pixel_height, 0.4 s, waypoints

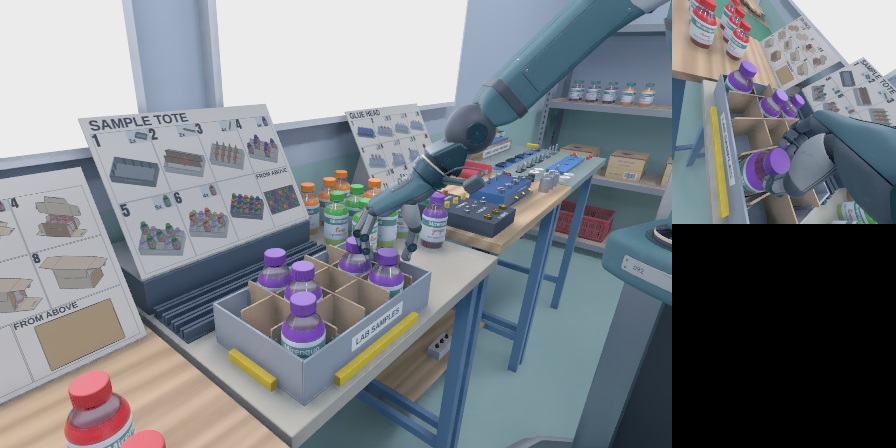R 95 303 630, 0 100 0, -100 0 3, 46, tips 16 16 125, 22 77 125, 4 76 126. Base. Camera 412, 1 37 93, 100 -3 0

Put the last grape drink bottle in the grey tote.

R387251111500500500505t500498500i500503500m500504500 B500500500
